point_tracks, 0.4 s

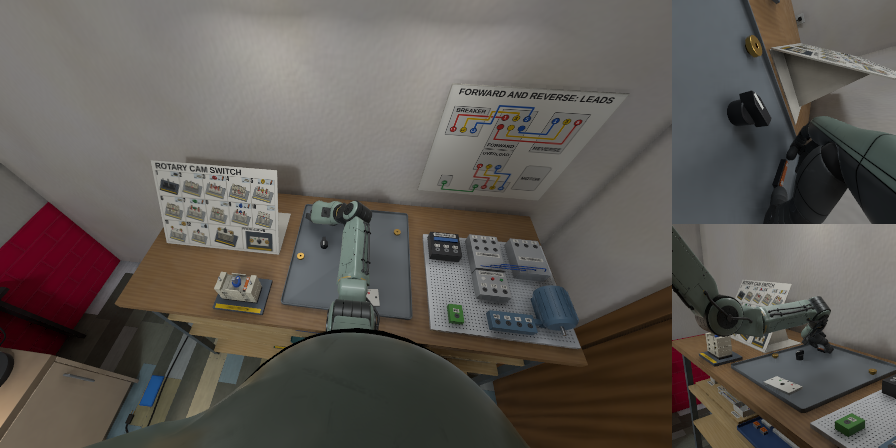R -35 -23 1072, 10 1 99, -98 -15 10, 29, tips 22 23 129, 22 89 130, 8 52 88, -13 48 78. Base. Camera 833, 0 -61 -79
0: (321.2, 215.8, 0.953)
1: (332.1, 218.0, 1.070)
2: (319.8, 216.1, 1.075)
3: (0.022, 0.023, 0.129)
4: (0.022, 0.089, 0.130)
5: (0.008, 0.052, 0.088)
6: (-0.013, 0.048, 0.078)
base: (0.000, 0.000, 0.000)

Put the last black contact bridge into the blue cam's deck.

0: (320.3, 211.6, 0.947)
1: (332.4, 217.7, 1.061)
2: (320.9, 213.6, 1.069)
5: (0.008, 0.052, 0.089)
6: (-0.013, 0.048, 0.079)
